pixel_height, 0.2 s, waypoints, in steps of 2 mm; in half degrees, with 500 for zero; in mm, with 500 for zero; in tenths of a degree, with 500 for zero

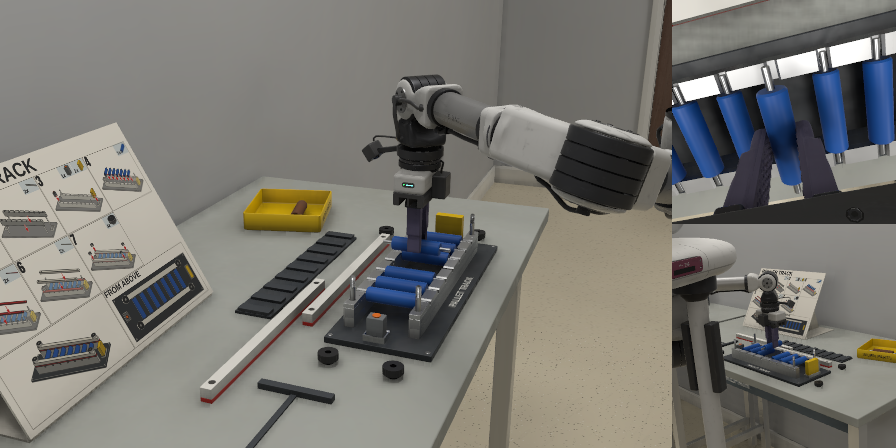R 123 450 1172, -1 100 0, 38 0 93, 20. Base. Camera 1354, 0 34 94, 100 1 0

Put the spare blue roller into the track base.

R417249445500500500480 B500500500
